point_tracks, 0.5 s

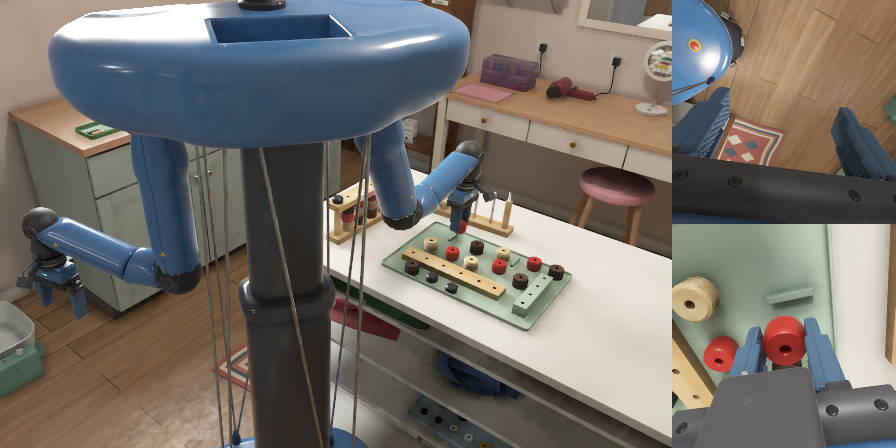R 360 1 1749, -1 85 52, 66 -38 65, 38. L -638 192 1407, -2 85 52, -90 -23 36, 94. Base. Camera 1768, 2 -85 -52
0: (463.4, 186.9, 1.686)
1: (453.1, 227.2, 1.730)
2: (463.4, 219.6, 1.767)
10: (51.3, 262.9, 1.344)
11: (45.3, 298.0, 1.427)
12: (81.4, 311.8, 1.386)
base: (0.000, 0.000, 0.000)

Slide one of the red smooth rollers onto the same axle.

0: (456.2, 168.1, 1.709)
1: (449.3, 206.0, 1.764)
2: (452.8, 203.5, 1.778)
10: (51.2, 263.0, 1.344)
11: (45.3, 298.1, 1.427)
12: (81.3, 311.8, 1.386)
